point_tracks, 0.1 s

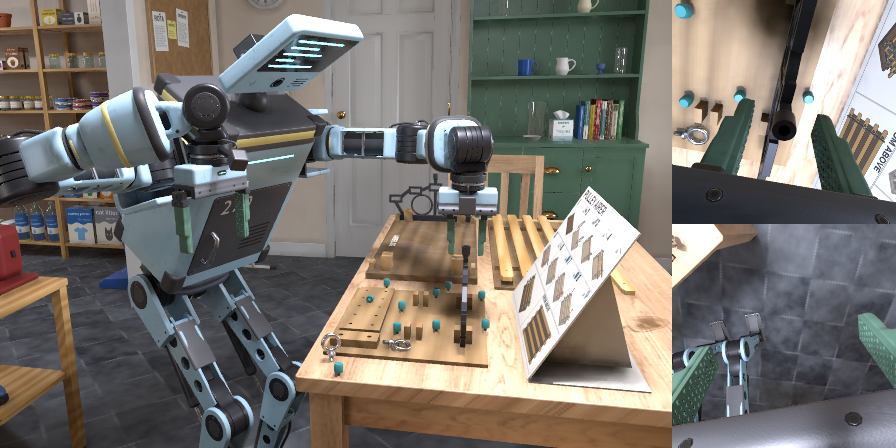R -195 21 970, 2 97 23, -59 20 -78, 110. L 260 49 1201, 2 97 23, 98 3 -21, 46. Base. Camera 1250, -2 -97 -23
0: (209.7, 162.2, 0.943)
1: (243.3, 227.9, 1.021)
2: (182.8, 245.1, 0.920)
10: (466.9, 188.3, 1.174)
11: (481.9, 248.0, 1.194)
12: (448.3, 246.7, 1.208)
base: (0.000, 0.000, 0.000)

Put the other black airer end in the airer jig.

10: (466.7, 198.2, 1.179)
11: (481.6, 257.5, 1.199)
12: (448.1, 256.1, 1.213)
